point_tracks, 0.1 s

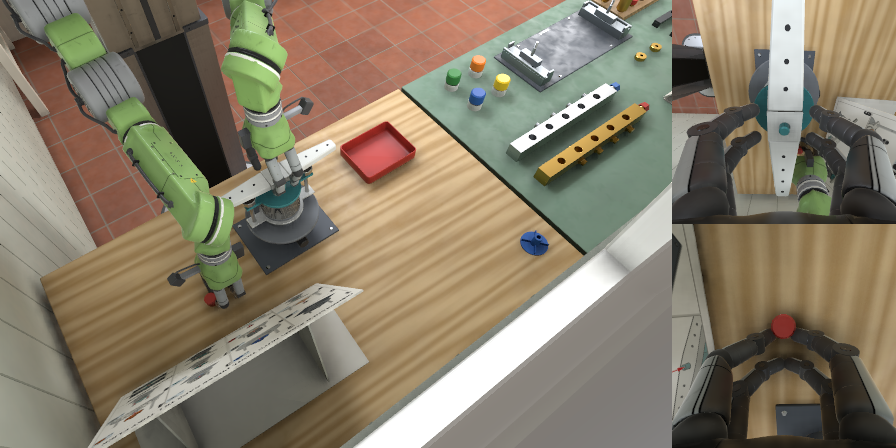R -230 137 956, -9 58 81, -58 -69 43, 14, tips 19 -15 146, 18 15 146, -18 6 143, -18 -6 143. L -114 -97 873, 0 52 85, 58 69 -43, 55, tips 18 36 146, 18 -35 147, -18 -35 147, -18 35 147. Base. Camera 901, 0 -52 -85
0: (215.9, 259.9, 0.859)
1: (226.7, 296.3, 0.949)
2: (218.8, 283.7, 0.963)
3: (0.019, -0.015, 0.146)
4: (0.018, 0.015, 0.146)
5: (-0.018, 0.006, 0.143)
6: (-0.018, -0.006, 0.143)
10: (265.7, 126.4, 0.771)
11: (284.7, 184.5, 0.857)
12: (263.7, 158.6, 0.889)
13: (0.018, 0.036, 0.146)
14: (0.018, -0.035, 0.147)
15: (-0.018, -0.035, 0.147)
16: (-0.018, 0.035, 0.147)
base: (0.000, 0.000, 0.000)

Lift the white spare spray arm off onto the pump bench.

0: (216.6, 260.1, 0.862)
1: (225.4, 293.7, 0.955)
2: (220.7, 286.3, 0.963)
3: (0.019, -0.016, 0.146)
4: (0.018, 0.015, 0.145)
5: (-0.018, 0.005, 0.143)
6: (-0.018, -0.005, 0.143)
10: (265.9, 127.3, 0.771)
11: (282.3, 182.1, 0.861)
12: (266.3, 162.3, 0.885)
13: (0.018, 0.025, 0.146)
14: (0.018, -0.024, 0.147)
15: (-0.018, -0.024, 0.147)
16: (-0.018, 0.024, 0.147)
